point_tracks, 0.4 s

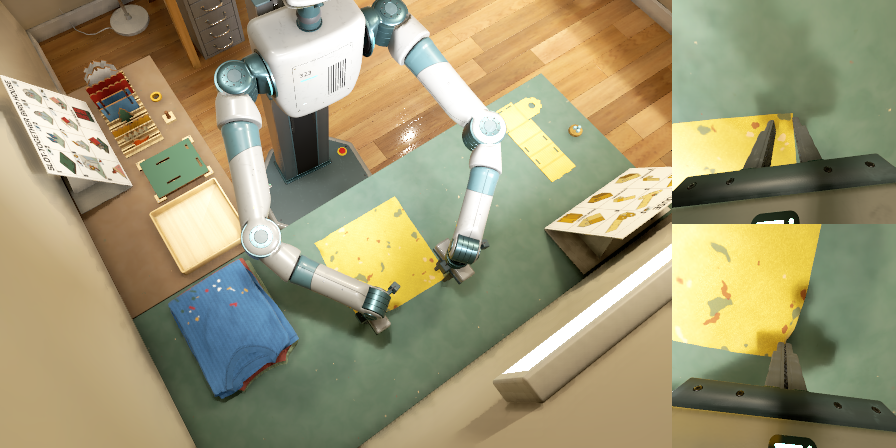R 99 298 1427, -1 36 93, 54 79 -29, 2. L 346 159 1471, -1 35 94, 54 79 -29, 32. Base. Camera 1452, 1 -35 -94
0: (369.5, 311.0, 1.314)
1: (364.5, 314.7, 1.430)
2: (368.4, 320.5, 1.423)
10: (450.7, 261.9, 1.359)
11: (446.5, 278.5, 1.464)
12: (436.7, 265.4, 1.479)
base: (0.000, 0.000, 0.000)

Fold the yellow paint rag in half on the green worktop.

0: (369.4, 311.1, 1.316)
1: (364.5, 314.9, 1.431)
2: (368.1, 320.3, 1.425)
10: (450.8, 264.3, 1.363)
11: (446.6, 280.7, 1.468)
12: (436.8, 267.6, 1.483)
base: (0.000, 0.000, -0.001)
